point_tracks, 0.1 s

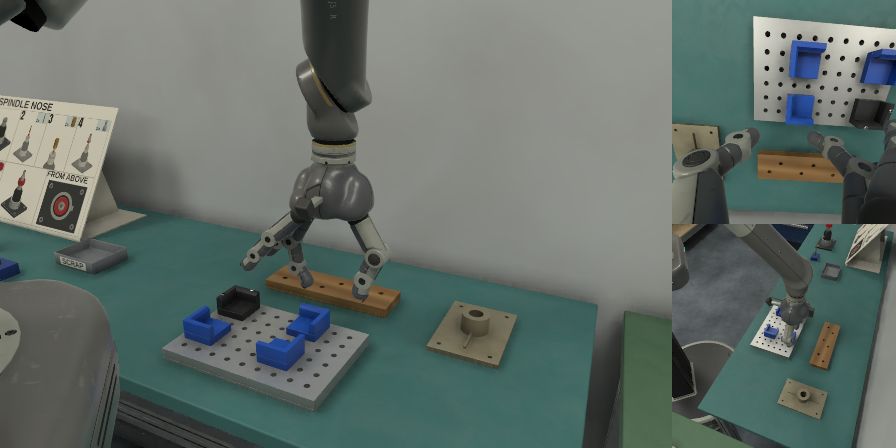R -5 80 790, -1 94 35, -90 -16 40, 63, tips 0 -45 176, 30 124 157, 0 42 178, -30 125 157. Base. Camera 453, 1 -94 -35
0: (332.3, 199.9, 0.748)
1: (357.8, 284.3, 0.773)
2: (306.1, 272.6, 0.807)
3: (0.000, -0.045, 0.176)
4: (0.030, 0.124, 0.157)
5: (0.000, 0.042, 0.178)
6: (-0.030, 0.125, 0.157)
base: (0.000, 0.000, 0.000)

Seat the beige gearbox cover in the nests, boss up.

0: (371.5, 199.8, 0.750)
1: (396.5, 283.7, 0.776)
2: (342.9, 272.5, 0.809)
3: (0.000, -0.045, 0.175)
